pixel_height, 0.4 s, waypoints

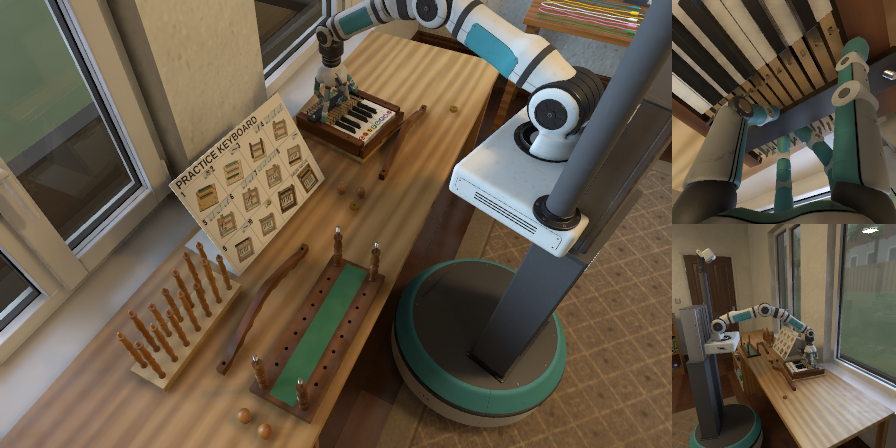R -8 935 1304, 2 100 7, -82 -2 57, 27, tips 0 -22 145, 95 -31 143, 12 18 145, -13 17 145, -89 -29 145. Base. Camera 1017, 0 77 63, 100 0 0

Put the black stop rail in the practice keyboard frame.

R332101078502500500501t500499500i501500500m501500500r499500500l500500500 B500500500
